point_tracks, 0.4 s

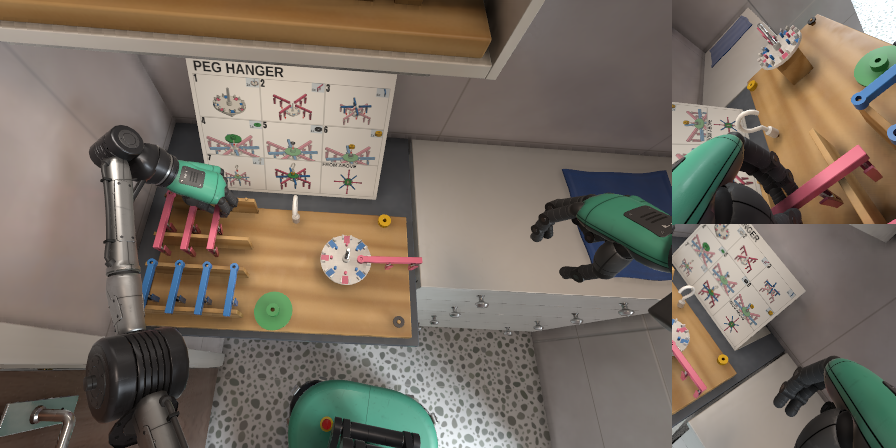R 292 36 438, -5 41 91, -33 -87 37, 40, tips 15 19 124, 23 74 125, 7 74 125, -10 41 66, -22 39 60. L -250 -30 697, -7 33 94, -100 -7 -5, 7, tips 15 -36 124, 23 -58 125, 7 -58 125, -10 -41 57, -21 -41 52. Base. Camera 747, 6 -40 -92
0: (635.2, 210.2, 0.329)
1: (569.3, 271.4, 0.427)
2: (542.9, 230.6, 0.449)
3: (0.015, 0.019, 0.124)
4: (0.023, 0.074, 0.125)
5: (0.007, 0.074, 0.125)
6: (-0.010, 0.041, 0.066)
7: (-0.022, 0.039, 0.060)
10: (197.8, 183.0, 0.584)
11: (209.5, 208.1, 0.696)
12: (222.4, 209.0, 0.697)
13: (0.015, -0.036, 0.124)
14: (0.023, -0.058, 0.125)
15: (0.007, -0.058, 0.125)
16: (-0.010, -0.041, 0.057)
17: (-0.021, -0.041, 0.052)
base: (0.000, 0.000, 0.000)

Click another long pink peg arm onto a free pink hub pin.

0: (635.6, 210.4, 0.328)
1: (569.4, 271.5, 0.427)
2: (543.2, 230.8, 0.449)
4: (0.024, 0.074, 0.126)
10: (222.2, 171.3, 0.539)
11: (232.2, 200.2, 0.651)
12: (242.5, 201.0, 0.652)
13: (0.017, -0.054, 0.117)
14: (0.022, -0.048, 0.121)
15: (0.006, -0.049, 0.121)
16: (-0.010, -0.043, 0.056)
